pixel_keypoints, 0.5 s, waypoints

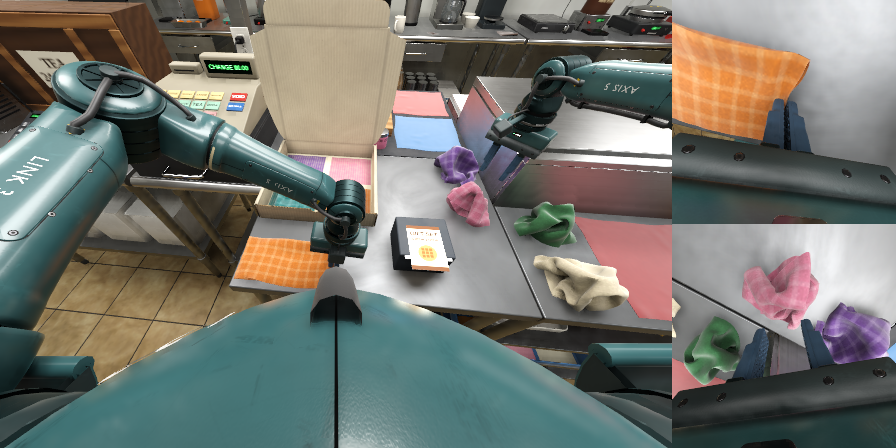R 401 -135 566, 0 61 79, -63 -61 47, 40. L -4 91 535, -10 60 79, 99 14 2, 3. Base. Head 0 52. Camera 496, 0 -62 -79

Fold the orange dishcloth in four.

R688351500 L495513505494556503487554503 B500500500 E499500
